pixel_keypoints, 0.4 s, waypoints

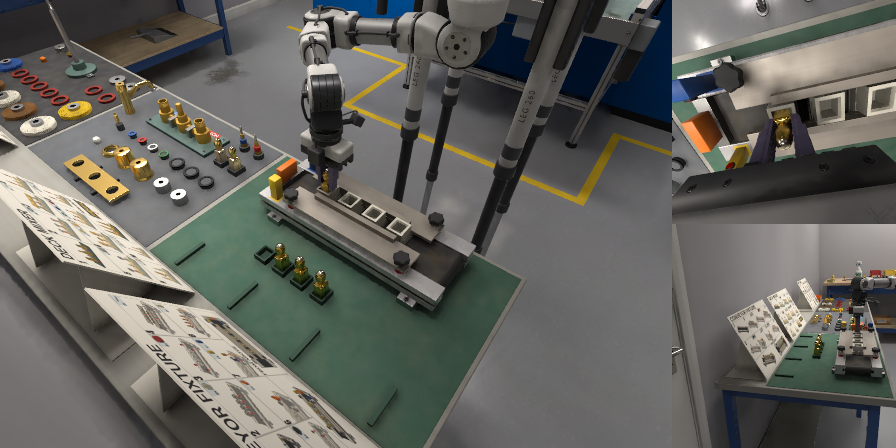R -20 -97 914, 0 68 73, 78 46 -43, 21. Base. Camera 715, 0 -69 -73

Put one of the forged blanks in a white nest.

R490372502482430505500445498 B500500500
